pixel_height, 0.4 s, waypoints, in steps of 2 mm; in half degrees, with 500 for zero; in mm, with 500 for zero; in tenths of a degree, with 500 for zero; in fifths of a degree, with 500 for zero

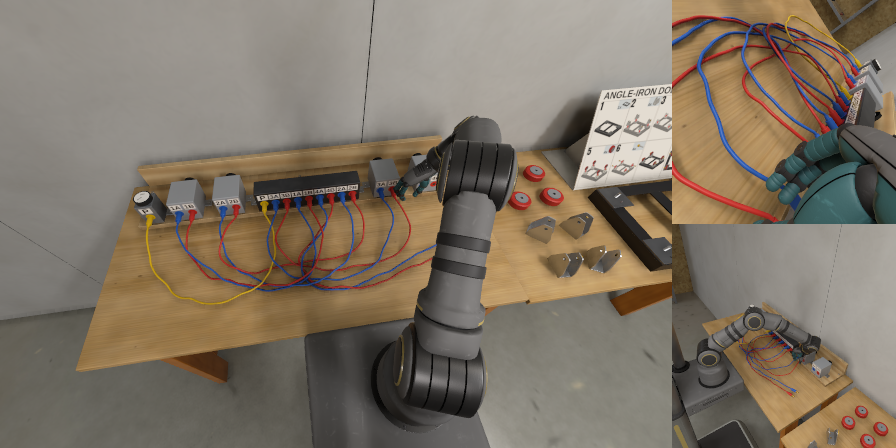R 200 607 524, 1 99 12, -98 4 -18, 22, tips 12 22 104, 20 57 105, 5 57 105. Base. Head -9 55. Camera 1553, 0 82 57, 100 0 0

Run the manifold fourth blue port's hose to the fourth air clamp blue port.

R426202473500558502501t500500500i501500500m500500499 B500500500 E500500
